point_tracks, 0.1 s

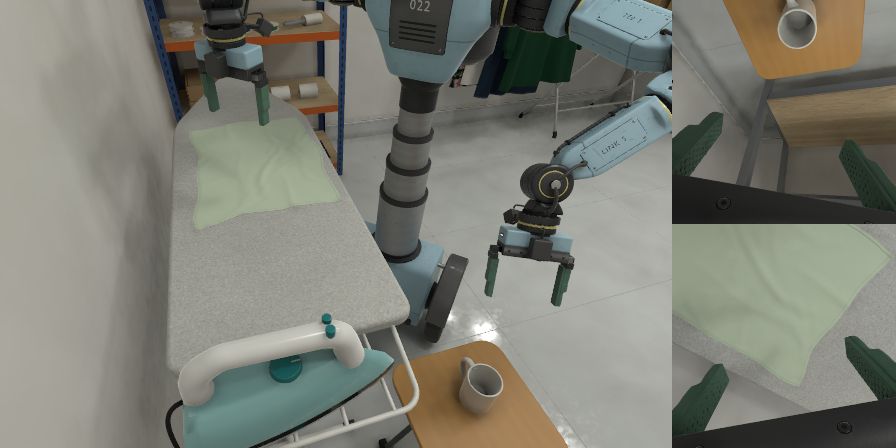R -187 -216 732, -1 76 65, 88 32 -35, 110. L 349 131 715, -10 98 20, 98 13 -12, 110. Camera 1379, 1 -76 -65
0: (226.3, 43.3, 0.653)
1: (211.0, 103.0, 0.754)
2: (264.9, 117.5, 0.709)
10: (534.5, 230.5, 0.692)
11: (558.1, 298.0, 0.707)
12: (485.7, 287.7, 0.723)

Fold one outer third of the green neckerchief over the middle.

0: (224.3, 30.9, 0.640)
1: (209.0, 93.3, 0.741)
2: (263.8, 107.5, 0.696)
10: (538.3, 222.3, 0.679)
11: (562.3, 291.2, 0.695)
12: (488.5, 281.0, 0.710)
